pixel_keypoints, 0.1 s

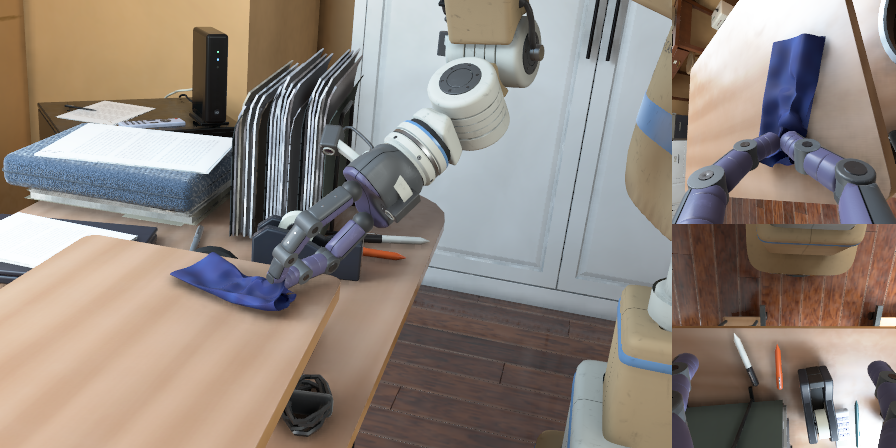R 165 -120 1128, -7 93 35, -29 32 -90, 126, tips 0 -74 146, 0 74 147. L -44 44 747, -72 67 -19, 20 46 87, 0, tips 0 5 148, 0 -10 148. Camera 1222, 7 -93 -35

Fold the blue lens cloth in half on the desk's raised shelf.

R632232500629349500612385500 L543431487453575499446565498t500498498i500507497
